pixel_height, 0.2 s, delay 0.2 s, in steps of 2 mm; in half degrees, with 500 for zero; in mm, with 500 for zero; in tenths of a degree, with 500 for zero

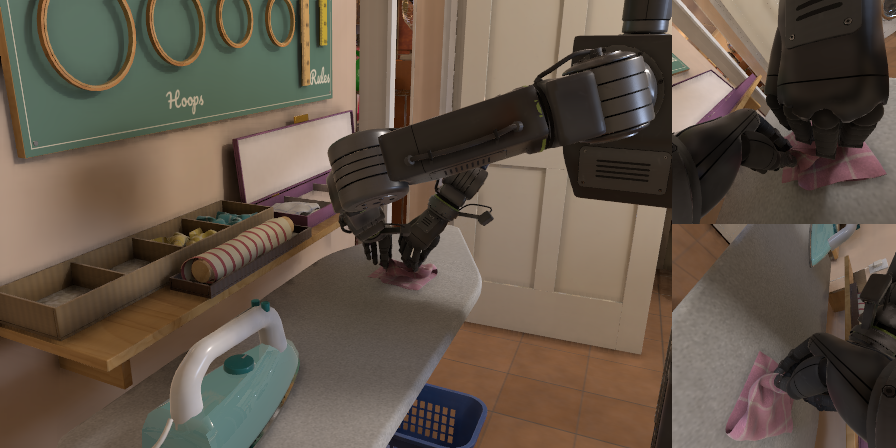R 165 441 1113, -11 91 40, -77 17 -61, 0, tips 12 38 103, 17 47 106, 4 45 105, -11 41 102, -23 42 92. L 104 446 1146, 15 97 21, -21 24 -95, 0, tips 12 -32 106, 17 -44 106, 5 -42 107, -11 -39 102, -23 -40 92. Base. Camera 1366, 0 30 95, 100 0 0

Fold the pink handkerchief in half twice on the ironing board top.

R415269457502501498500t503513494i499488495m500496498r500501500l500500500 L384266454501500502500t503473489i499516493m499508495r500499500l500500500 B500500500
